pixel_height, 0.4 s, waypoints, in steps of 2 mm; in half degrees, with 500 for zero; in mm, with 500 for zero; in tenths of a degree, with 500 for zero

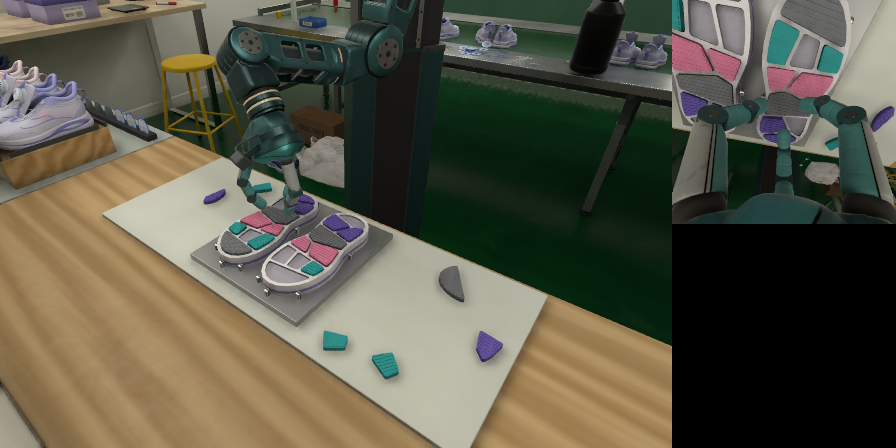R -107 397 619, 0 100 0, -60 0 80, 44, tips 0 -30 153, 26 15 153, -26 15 152. Base. Camera 1300, -1 59 81, 100 1 0

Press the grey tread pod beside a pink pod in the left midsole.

R280203448500471499499t500500500i500500500m500500500 B500500500
